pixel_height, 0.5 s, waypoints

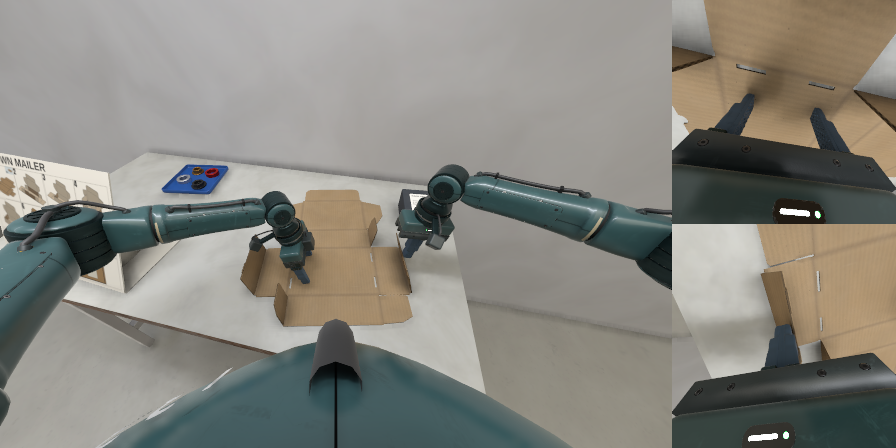R 183 452 354, -14 99 0, -99 -14 -2, 0. L -81 513 356, 20 98 0, -1 0 100, 79. Base. Head 0 45. Camera 529, 0 70 71, 100 0 0

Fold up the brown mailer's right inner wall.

R387262029500500504501 L306268000500500500500 B500500500
